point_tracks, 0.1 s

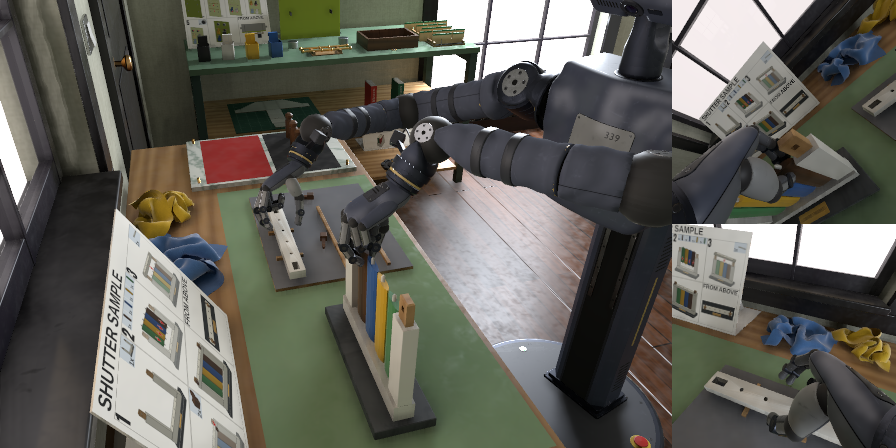R -117 -5 1244, 13 99 5, -97 14 -22, 49, tips 15 15 124, 23 79 125, 6 79 125, -10 40 66, -22 39 59. L 47 53 937, 1 90 43, 96 -12 24, 4, tips 16 -37 124, 24 -57 125, 7 -56 125, -10 -43 56, -22 -42 51. Base. Camera 718, 0 -85 -52
0: (274.9, 167.1, 1.238)
1: (297.6, 218.8, 1.252)
2: (267.0, 223.1, 1.237)
3: (0.015, 0.015, 0.124)
4: (0.023, 0.079, 0.125)
5: (0.006, 0.079, 0.125)
6: (-0.010, 0.040, 0.066)
7: (-0.022, 0.039, 0.059)
10: (364.2, 187.9, 0.886)
11: (370.0, 253.7, 0.940)
12: (356.2, 255.7, 0.934)
13: (0.016, -0.037, 0.124)
14: (0.024, -0.057, 0.125)
15: (0.007, -0.056, 0.125)
16: (-0.010, -0.043, 0.056)
17: (-0.022, -0.042, 0.051)
base: (0.000, 0.000, 0.000)

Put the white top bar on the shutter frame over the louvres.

0: (275.6, 173.1, 1.246)
1: (297.7, 224.4, 1.260)
2: (268.1, 228.7, 1.246)
3: (0.015, 0.017, 0.124)
4: (0.024, 0.077, 0.125)
5: (0.006, 0.077, 0.125)
7: (-0.021, 0.039, 0.059)
10: (364.1, 188.1, 0.886)
11: (368.7, 254.1, 0.940)
12: (357.3, 255.7, 0.935)
13: (0.019, -0.063, 0.113)
14: (0.021, -0.044, 0.120)
15: (0.006, -0.043, 0.118)
16: (-0.011, -0.044, 0.055)
17: (-0.021, -0.041, 0.051)
